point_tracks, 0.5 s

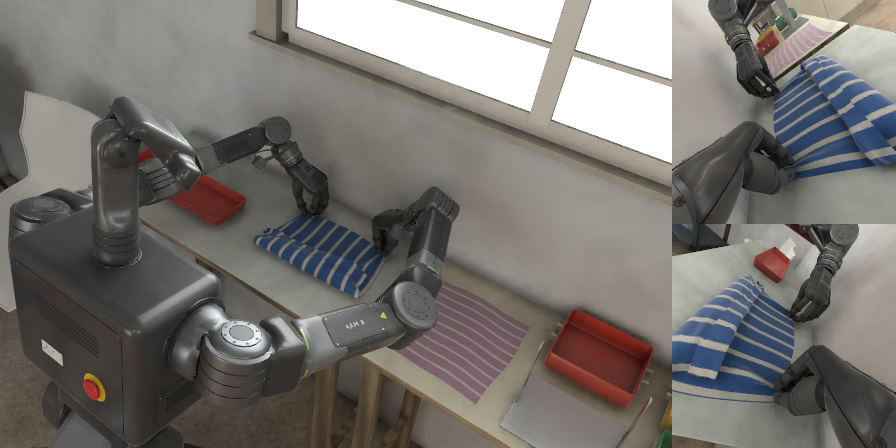R 111 62 1441, -10 74 66, -69 -53 49, 0, tips 14 38 125, 21 51 126, 4 53 126, -13 56 122, -28 57 109. L -69 -31 1533, -4 78 63, -90 -30 32, 4, tips 15 -36 125, 21 -53 126, 4 -57 126, -12 -54 122, -28 -55 109. Base. Camera 1757, 7 -77 -64
0: (389.5, 210.9, 1.361)
1: (384.7, 251.3, 1.436)
2: (378.6, 246.7, 1.446)
3: (0.014, 0.038, 0.125)
4: (0.021, 0.051, 0.126)
5: (0.004, 0.053, 0.126)
6: (-0.013, 0.056, 0.122)
7: (-0.028, 0.057, 0.109)
10: (308.0, 171.3, 1.458)
11: (303.4, 209.3, 1.537)
12: (311.7, 212.1, 1.529)
13: (0.015, -0.036, 0.125)
14: (0.021, -0.053, 0.126)
15: (0.004, -0.057, 0.126)
16: (-0.012, -0.054, 0.122)
17: (-0.028, -0.055, 0.109)
base: (0.000, 0.000, 0.000)

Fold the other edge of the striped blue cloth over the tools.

0: (387.9, 211.5, 1.365)
1: (383.1, 251.8, 1.439)
2: (377.0, 247.2, 1.449)
3: (0.015, 0.046, 0.124)
4: (0.021, 0.047, 0.124)
5: (0.004, 0.047, 0.125)
6: (-0.013, 0.047, 0.122)
7: (-0.028, 0.049, 0.109)
10: (308.8, 172.8, 1.459)
11: (304.9, 211.1, 1.537)
12: (311.9, 213.4, 1.531)
13: (0.015, -0.040, 0.124)
14: (0.021, -0.047, 0.124)
15: (0.004, -0.047, 0.126)
16: (-0.012, -0.048, 0.122)
17: (-0.028, -0.049, 0.109)
